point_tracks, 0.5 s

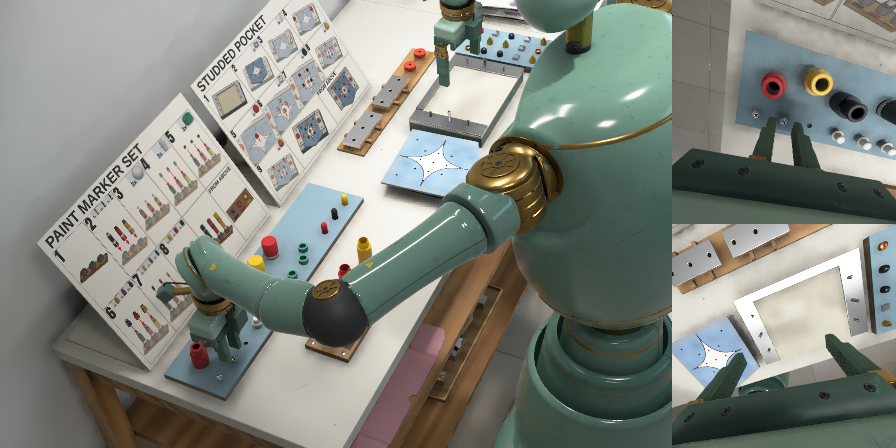R 251 -323 2073, 11 71 69, 58 -62 53, 110. L -180 212 1736, 12 71 69, 43 -66 61, 22. Base. Camera 1379, -11 -71 -69
0: (457.0, 12.5, 1.989)
1: (442.1, 80.5, 2.038)
2: (475.2, 46.2, 2.107)
10: (214.8, 301.0, 1.653)
11: (234.9, 338.7, 1.749)
12: (222.5, 357.1, 1.723)
base: (0.000, 0.000, 0.000)

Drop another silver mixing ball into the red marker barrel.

0: (457.1, 12.5, 1.989)
1: (442.2, 80.5, 2.038)
2: (475.2, 46.2, 2.108)
10: (216.0, 303.0, 1.657)
11: (235.7, 340.5, 1.753)
12: (223.4, 358.9, 1.727)
